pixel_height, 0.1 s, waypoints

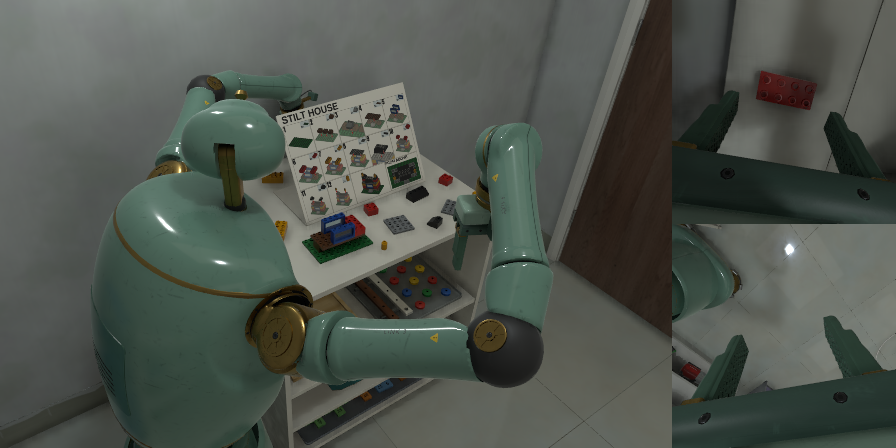R 254 609 694, 0 100 0, 100 0 10, 73. L -84 859 1501, 21 97 13, 55 0 -83, 82. Base. Camera 926, 1 61 79, 100 -2 0

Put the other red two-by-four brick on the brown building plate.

R481259318501500500500 L307149049501500499500 B500500500
